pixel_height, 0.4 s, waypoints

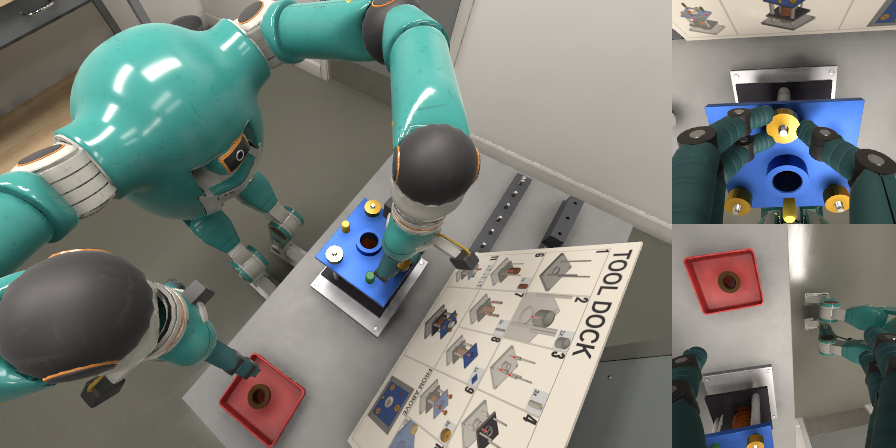R -189 407 64, -13 99 11, -78 -17 61, 126, tips 0 -76 145, 12 74 146, -12 74 147. L 76 458 175, 0 100 0, -69 0 -73, 17, tips 0 19 144, 12 -16 146, -12 -14 146. Base. Camera 634, -5 88 47, 100 6 0

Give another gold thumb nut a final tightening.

R208329227t500500500i500500500m500500500 L401259177500512500485t500472485i500525488m500521490 B500500500
